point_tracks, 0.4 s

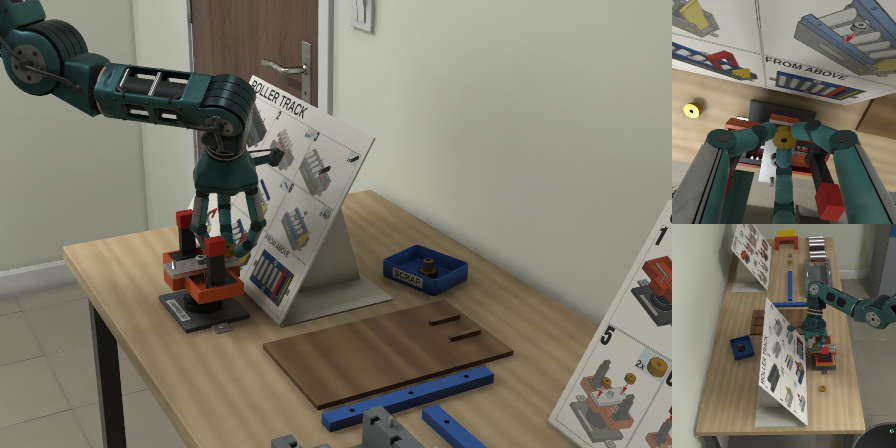R -160 32 1358, -1 93 37, 19 37 -91, 20, tips 0 -19 152, 16 9 152, -16 9 153. Base. Camera 646, 1 -92 -38
0: (224.3, 167.7, 1.314)
1: (225.8, 239.7, 1.376)
2: (228.0, 250.2, 1.340)
3: (0.000, -0.019, 0.152)
4: (0.016, 0.009, 0.152)
5: (-0.016, 0.009, 0.153)
base: (0.000, 0.000, 0.000)

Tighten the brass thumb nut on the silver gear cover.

0: (224.2, 168.0, 1.313)
1: (232.6, 242.5, 1.368)
2: (221.5, 247.8, 1.349)
3: (0.000, -0.006, 0.146)
4: (0.001, 0.000, 0.143)
5: (0.001, -0.001, 0.143)
